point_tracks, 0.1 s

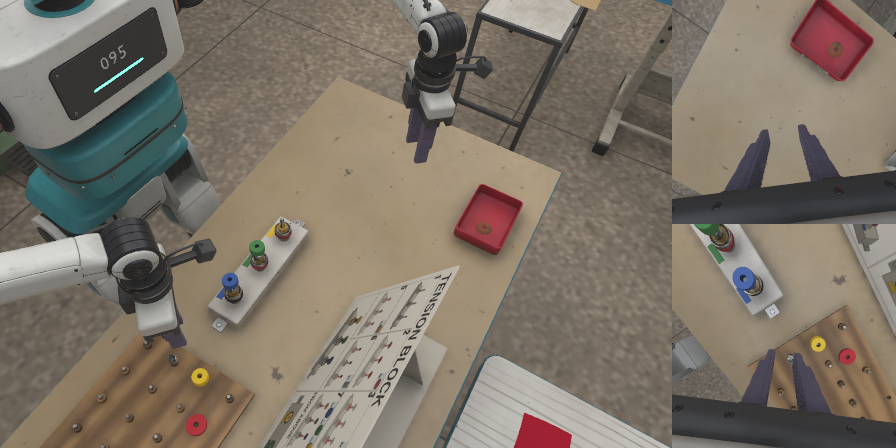R -261 174 873, -3 56 83, 31 79 -52, 27. L 160 -153 1062, -3 56 83, 21 81 -55, 44. Base. Camera 915, 3 -56 -83
0: (156.9, 297.1, 0.774)
1: (172.8, 317.0, 0.886)
2: (177.2, 342.9, 0.861)
10: (426.3, 100.3, 0.963)
11: (420.5, 157.8, 1.044)
12: (411.2, 134.2, 1.079)
base: (0.000, 0.000, 0.000)

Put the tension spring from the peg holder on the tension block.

0: (149.8, 312.9, 0.779)
1: (166.3, 330.7, 0.891)
2: (170.5, 356.9, 0.866)
10: (426.3, 100.4, 0.963)
11: (420.6, 157.8, 1.044)
12: (411.3, 134.2, 1.079)
